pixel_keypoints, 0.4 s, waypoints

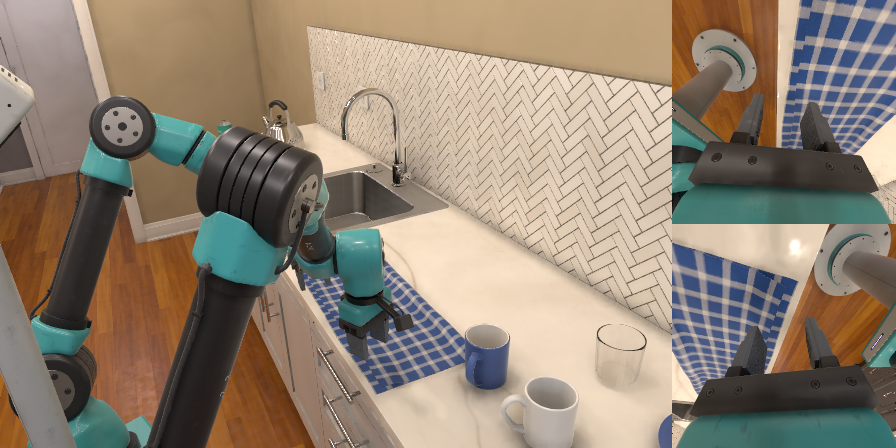R 62 220 1043, 10 90 43, -66 38 -64, 49. L -50 126 1272, 11 90 42, 96 -20 18, 47. Camera 1639, -9 -91 -42

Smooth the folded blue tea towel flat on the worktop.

R536621498548688495534713503 L489546466507612468486621468
